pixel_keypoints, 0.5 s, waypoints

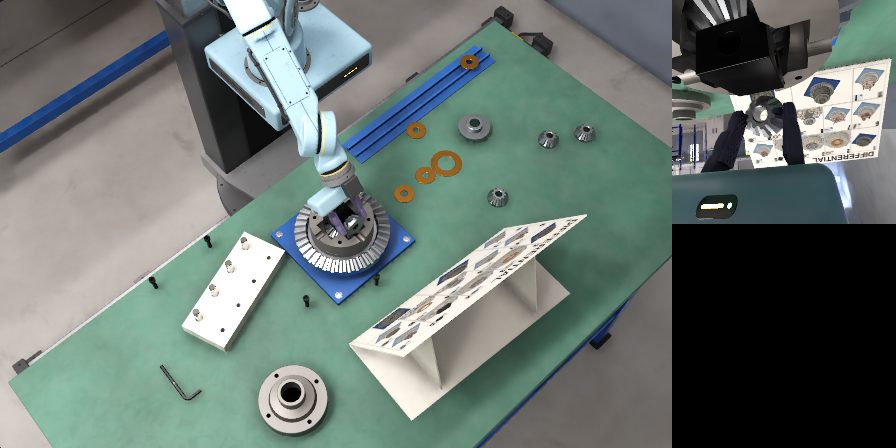R 46 -19 1531, 43 78 46, 75 -59 30, 44. Base. Camera 1453, -4 -49 -87

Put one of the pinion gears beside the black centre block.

R497411503513495504533472502
